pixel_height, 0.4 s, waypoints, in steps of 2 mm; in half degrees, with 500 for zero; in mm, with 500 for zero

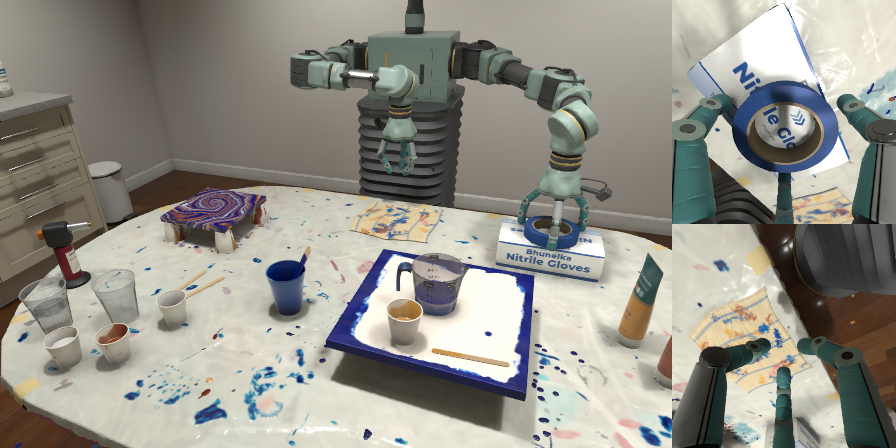R 161 466 1216, 0 100 0, 99 0 13, 36, tips 0 -26 147, 22 13 147, -22 13 147. L 465 501 888, 0 100 0, -38 0 -93, 128, tips 0 73 147, 62 -35 147, -62 -35 147. Camera 1336, -2 47 88, 100 4 0

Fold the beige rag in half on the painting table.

R398167435500500500501t500500500i500500500m500501500 L551224422500500500501t500501500i501500500m499500500
